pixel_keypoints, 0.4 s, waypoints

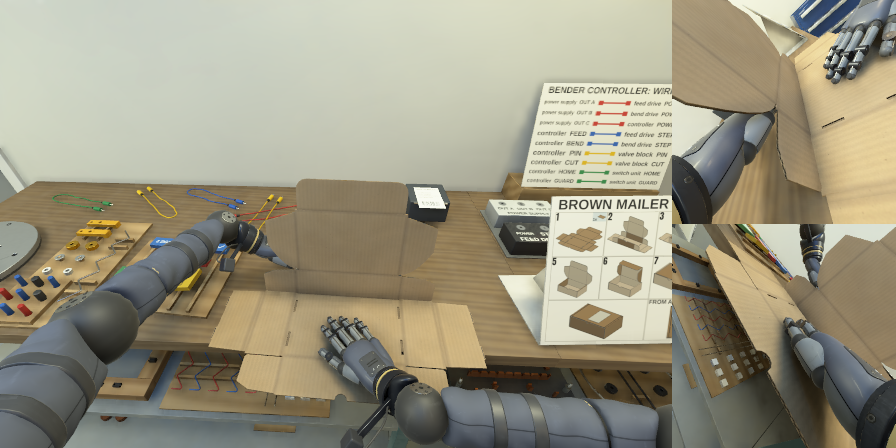R 33 303 626, -10 57 82, -52 -73 44, 31, tips 55 104 74, 27 145 94, 5 155 100, -18 144 98, -40 123 85. L -97 135 764, 26 75 60, -96 26 8, 28, tips 52 -105 74, 26 -144 97, 5 -153 102, -18 -145 97, -40 -122 87. Base. Camera 1456, 0 -80 -61

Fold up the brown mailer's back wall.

R524699529519729530511706518t501500500i498493508m499488512r499495505l500500499 L441549468449603472470597467t506502500i500500500m500500500r500501501l500500499 B500500500
